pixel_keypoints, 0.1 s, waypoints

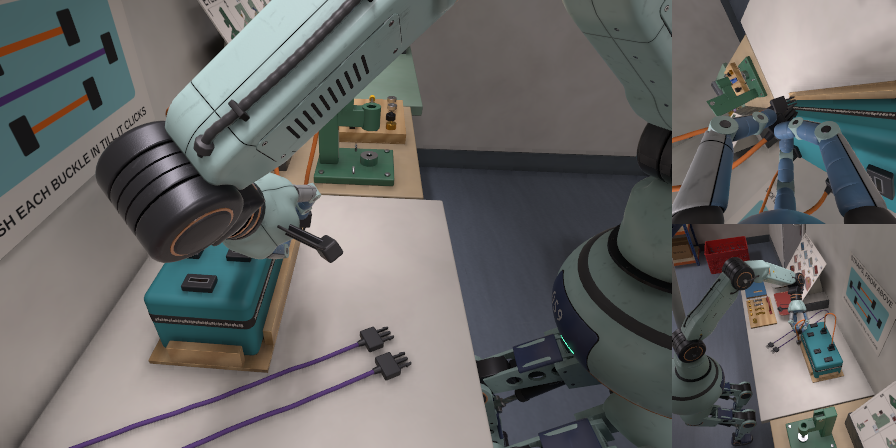R -62 -4 531, 21 7 98, -80 58 13, 13, tips 0 -19 146, -3 -1 134, -17 14 146. Base. Camera 499, 0 -80 -61

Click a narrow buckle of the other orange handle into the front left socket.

R394494470438494482424503478t501520490i499498499m517472484 B499500500
